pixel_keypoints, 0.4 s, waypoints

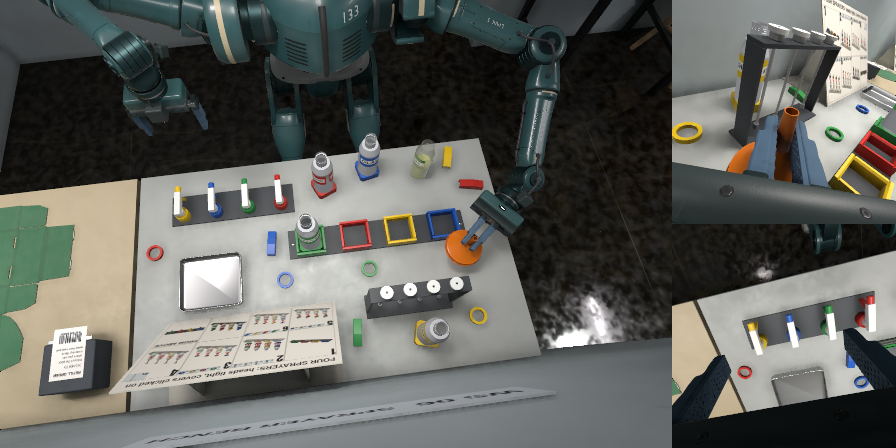R -351 -215 866, 1 34 94, 99 -12 3, 110. L 318 45 933, -67 74 -7, -73 -65 20, 14. Base. Camera 1021, -1 -34 -94

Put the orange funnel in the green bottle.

R316299500 L658460454617505448624518463 B500500500
